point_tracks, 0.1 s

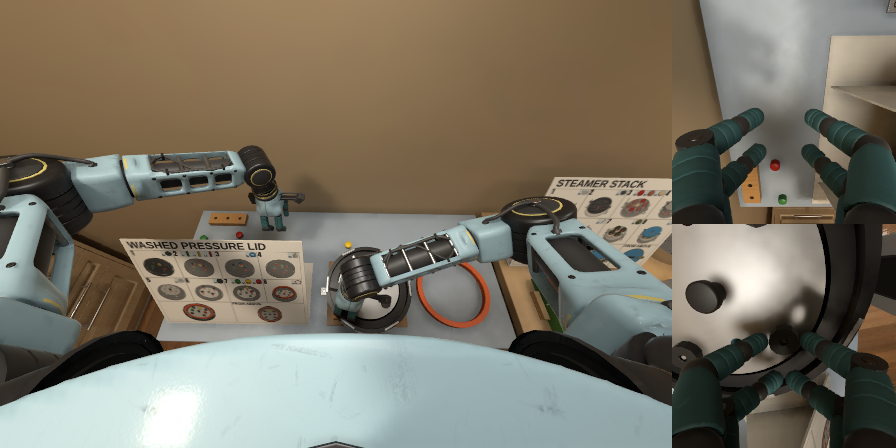R 28 208 618, -8 48 87, -22 85 -48, 27, tips 18 -21 130, 19 22 131, -19 9 126, -19 -9 126. L -171 -12 667, 0 49 87, -3 87 -49, 34, tips 18 25 131, 19 -25 131, -19 -25 131, -19 25 131. Base. Head 0 60. Camera 730, 0 -49 -87
0: (351.5, 289.0, 0.513)
1: (346.7, 290.3, 0.629)
2: (343.4, 307.3, 0.607)
3: (0.018, -0.021, 0.130)
4: (0.019, 0.022, 0.131)
5: (-0.019, 0.009, 0.126)
6: (-0.019, -0.009, 0.126)
10: (267.1, 194.7, 0.562)
11: (276.2, 227.0, 0.653)
12: (279.0, 211.4, 0.680)
13: (0.018, 0.025, 0.131)
14: (0.019, -0.025, 0.131)
15: (-0.019, -0.025, 0.131)
16: (-0.019, 0.025, 0.131)
base: (0.000, 0.000, 0.000)
head: (-0.001, 1.052)

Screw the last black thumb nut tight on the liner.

0: (351.8, 291.0, 0.510)
1: (342.2, 294.2, 0.623)
2: (349.2, 311.5, 0.600)
3: (0.019, -0.021, 0.130)
4: (0.019, 0.023, 0.131)
5: (-0.019, 0.017, 0.128)
6: (-0.019, -0.017, 0.128)
13: (0.018, 0.026, 0.131)
15: (-0.019, -0.024, 0.131)
